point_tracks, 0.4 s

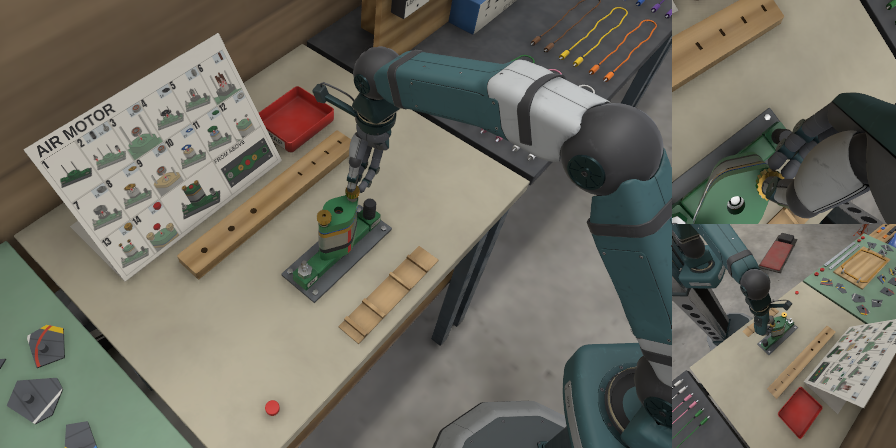R 33 -72 1022, -32 88 36, 42 -21 88, 8, tips 15 38 123, 21 61 125, 4 62 124. Base. Camera 964, 0 -58 -82
0: (376.4, 120.0, 0.979)
1: (350.1, 184.2, 1.010)
2: (356.2, 182.0, 1.034)
3: (0.015, 0.038, 0.123)
4: (0.021, 0.061, 0.125)
5: (0.004, 0.062, 0.124)
base: (0.000, 0.000, 0.000)

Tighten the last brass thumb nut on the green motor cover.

0: (401.7, 145.8, 0.947)
1: (350.9, 183.6, 1.013)
2: (362.0, 188.1, 1.027)
3: (0.016, 0.040, 0.122)
4: (0.020, 0.061, 0.124)
